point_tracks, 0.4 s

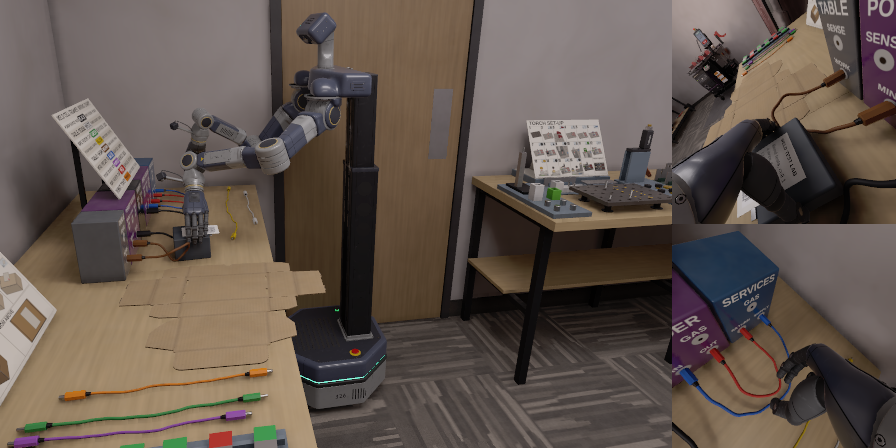R -589 -199 2011, -3 100 -5, -48 3 88, 29, tips 15 25 125, 23 68 125, 6 69 126, -10 40 66, -22 39 59. L -472 33 1615, -9 94 32, -30 -33 89, 96, tips 15 14 121, 21 -116 118, 4 -115 122, -12 -115 118, -28 -107 100. Base. Camera 667, 2 -94 -35
0: (190.3, 144.2, 2.018)
1: (190.4, 172.9, 1.990)
2: (187.7, 174.4, 2.033)
3: (0.015, 0.025, 0.125)
4: (0.023, 0.068, 0.125)
5: (0.006, 0.069, 0.126)
6: (-0.010, 0.040, 0.066)
7: (-0.022, 0.039, 0.059)
10: (189.2, 197.6, 1.577)
11: (188.6, 227.1, 1.667)
12: (190.1, 239.6, 1.563)
13: (0.015, 0.014, 0.121)
14: (0.021, -0.116, 0.118)
15: (0.004, -0.115, 0.122)
16: (-0.012, -0.115, 0.118)
17: (-0.028, -0.107, 0.100)
base: (0.000, 0.000, 0.000)

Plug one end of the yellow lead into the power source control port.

0: (190.5, 144.1, 2.018)
1: (190.5, 172.8, 1.990)
2: (187.8, 174.3, 2.033)
3: (0.014, 0.024, 0.125)
6: (-0.010, 0.040, 0.065)
7: (-0.021, 0.039, 0.059)
10: (188.6, 195.8, 1.573)
11: (187.1, 225.6, 1.662)
12: (190.6, 237.9, 1.560)
13: (0.019, -0.023, 0.124)
14: (0.021, -0.095, 0.124)
15: (0.004, -0.100, 0.124)
16: (-0.012, -0.107, 0.120)
17: (-0.028, -0.107, 0.101)
